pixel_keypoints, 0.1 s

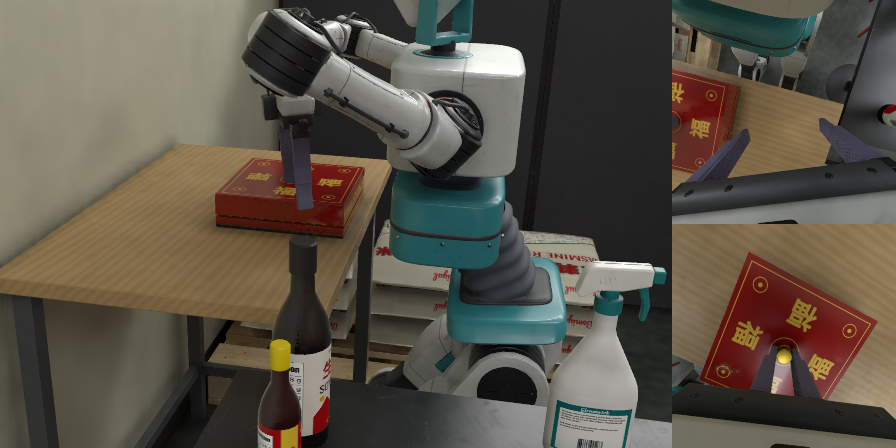R -81 -103 1608, -7 93 35, -13 -36 93, 25. L -64 -60 1328, 6 93 37, 21 36 -91, 128. Base. Camera 562, 3 -93 -36

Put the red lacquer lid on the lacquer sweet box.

R462337500460426508459421493 L455339500
